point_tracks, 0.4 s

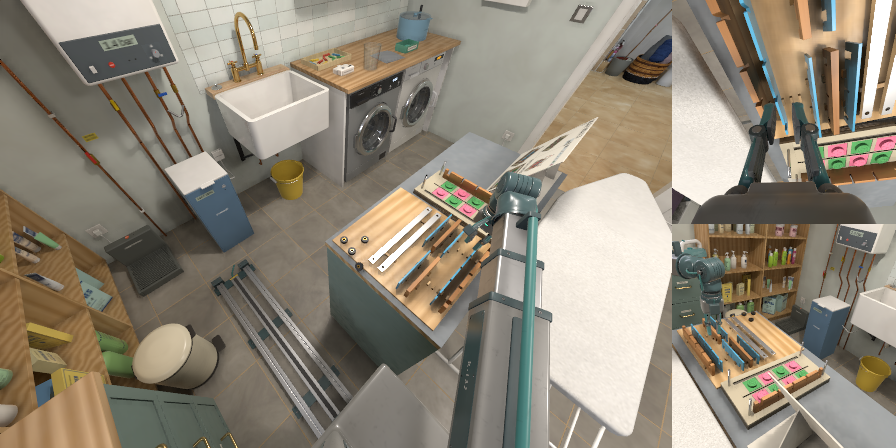R 431 56 761, 0 61 79, -51 -68 53, 20. Base. Camera 1613, 0 -62 -79
0: (492.8, 216.6, 0.666)
1: (478.3, 245.6, 0.751)
2: (468.1, 236.4, 0.772)
base: (0.000, 0.000, 0.000)

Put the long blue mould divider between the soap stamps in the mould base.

0: (482.8, 240.0, 0.672)
1: (470.4, 265.6, 0.758)
2: (458.8, 257.4, 0.776)
